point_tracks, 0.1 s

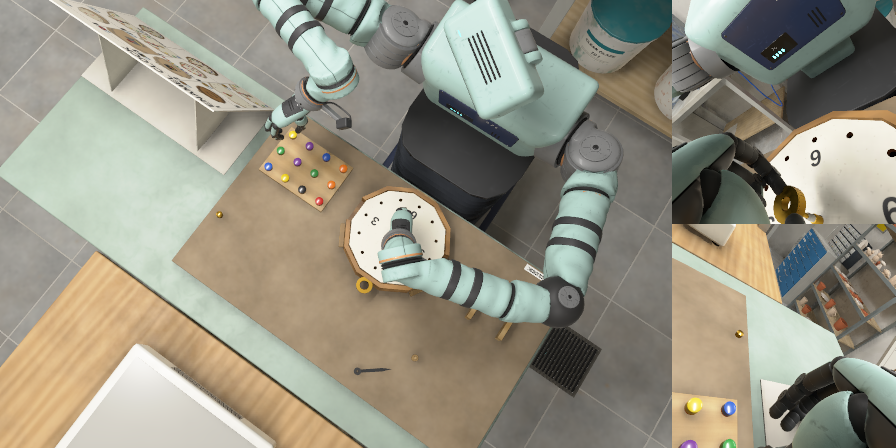R -96 -188 1229, -1 24 97, -97 25 -7, 24, tips 12 21 105, 18 57 105, 3 58 106. L 131 18 1244, -1 24 97, -6 97 -24, 11, tips 14 -23 91, 15 -54 91, 5 -38 53. Base. Camera 1289, 1 -24 -97
0: (284.0, 105.4, 1.112)
1: (298.6, 128.3, 1.230)
2: (277.6, 133.4, 1.227)
3: (0.012, 0.021, 0.105)
4: (0.018, 0.057, 0.105)
5: (0.003, 0.058, 0.106)
10: (405.9, 217.0, 1.128)
11: (398.2, 238.7, 1.241)
12: (398.7, 224.3, 1.248)
13: (0.014, -0.023, 0.091)
14: (0.015, -0.054, 0.091)
15: (0.005, -0.038, 0.053)
base: (0.000, 0.000, 0.000)

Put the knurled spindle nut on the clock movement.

0: (283.9, 105.2, 1.112)
1: (298.6, 128.1, 1.230)
2: (277.5, 133.3, 1.227)
3: (0.013, 0.021, 0.105)
5: (0.004, 0.058, 0.106)
10: (405.6, 216.9, 1.129)
11: (398.0, 236.0, 1.243)
12: (398.3, 226.6, 1.248)
13: (0.015, -0.027, 0.089)
14: (0.016, -0.048, 0.089)
15: (0.005, -0.038, 0.052)
